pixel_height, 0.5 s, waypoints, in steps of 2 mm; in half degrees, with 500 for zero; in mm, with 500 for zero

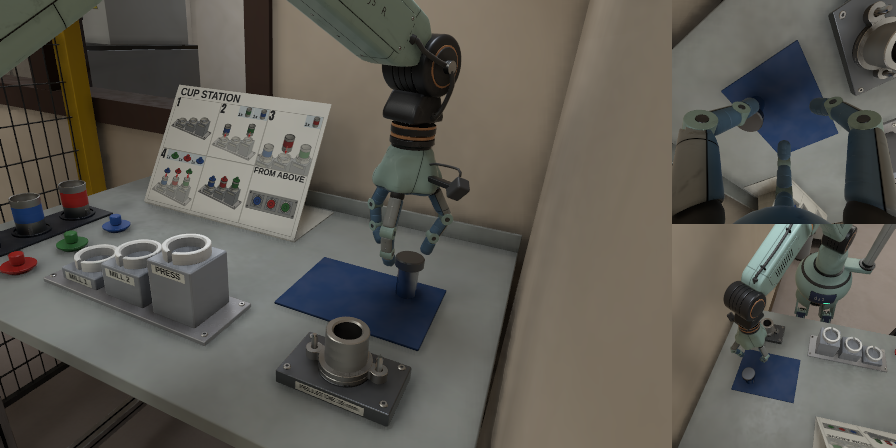R 108 284 583, 0 100 -1, -100 0 -7, 66, tips 0 -40 146, 35 21 146, -35 21 146. Camera 1259, 2 40 92, 100 -5 0

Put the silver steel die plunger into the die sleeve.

R410240478501500500499t500500500i500500500m499501500
